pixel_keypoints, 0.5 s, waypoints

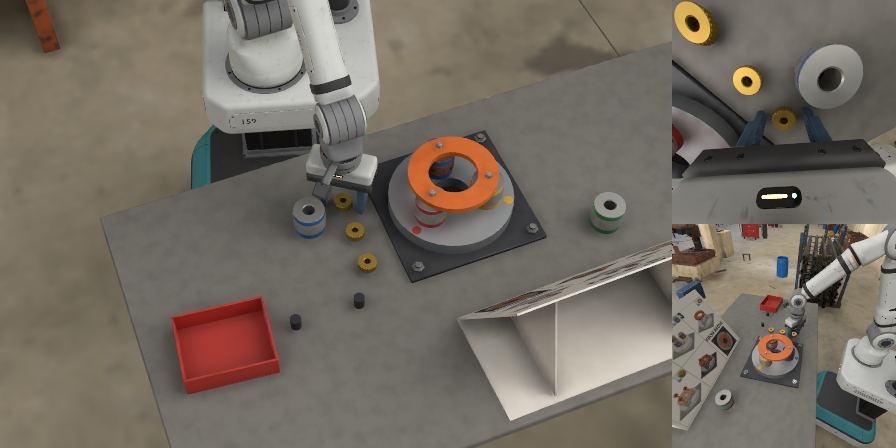R 12 -38 1904, 3 57 82, -96 -21 18, 54. Camera 1559, -2 -56 -83

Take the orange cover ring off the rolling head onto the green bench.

R506363467529437468486423469
